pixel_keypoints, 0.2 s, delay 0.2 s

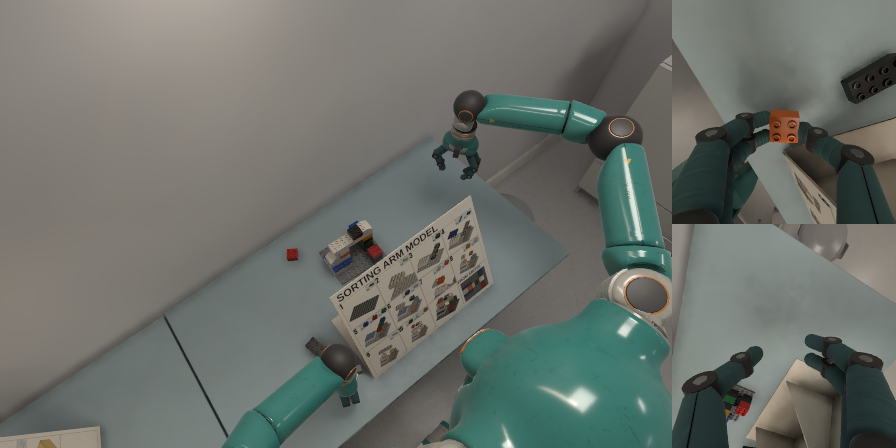R 328 -152 1172, 9 51 86, 91 31 -27, 46, tips 0 -32 145, 12 31 147, -12 31 146. L 27 387 1026, 10 50 86, -23 -83 51, 25, tips 0 22 145, 12 -21 146, -12 -20 147. Base. Camera 1932, -9 -51 -86

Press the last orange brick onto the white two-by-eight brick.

R623373500606413499626421501t500500500i500500500m500500500 L476700484481708482484727489t500473487i500521492m500522491
